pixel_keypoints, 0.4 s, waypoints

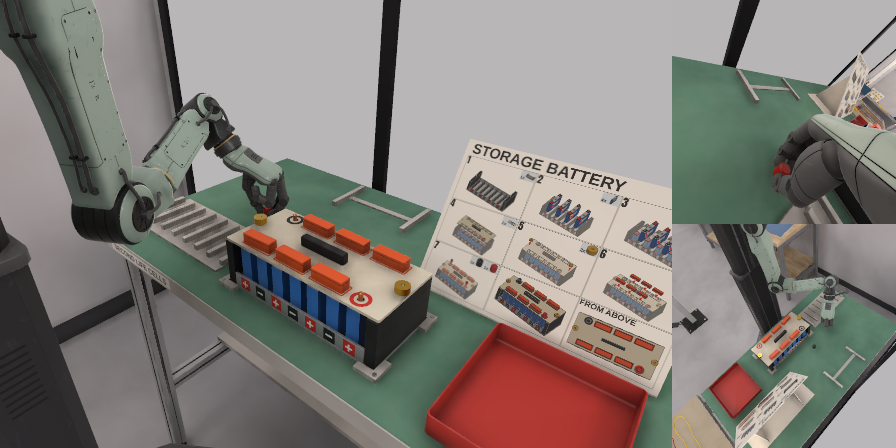R -169 -36 1097, -1 87 50, 99 10 -14, 10, tips 21 44 147, 31 73 149, 7 72 148, -13 48 74. Base. Camera 1414, 2 -87 -49

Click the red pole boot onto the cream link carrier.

R425393489424464489432464490t502524490i497486495m500487494r500501495 B500500500
